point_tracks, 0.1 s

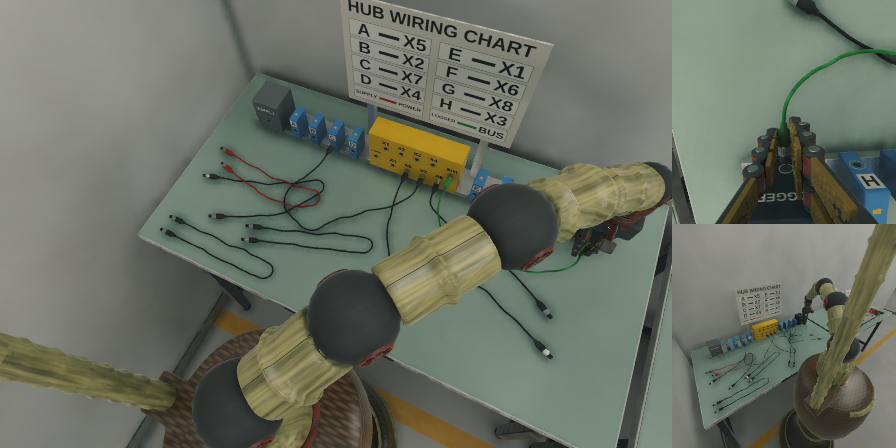R 581 55 1041, 9 45 89, -88 -38 28, 14. Base. Camera 1923, -9 -45 -89
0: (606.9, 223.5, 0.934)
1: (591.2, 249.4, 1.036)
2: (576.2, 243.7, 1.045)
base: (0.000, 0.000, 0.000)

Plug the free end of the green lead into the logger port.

0: (606.9, 222.6, 0.934)
1: (589.8, 248.0, 1.037)
2: (577.4, 243.4, 1.045)
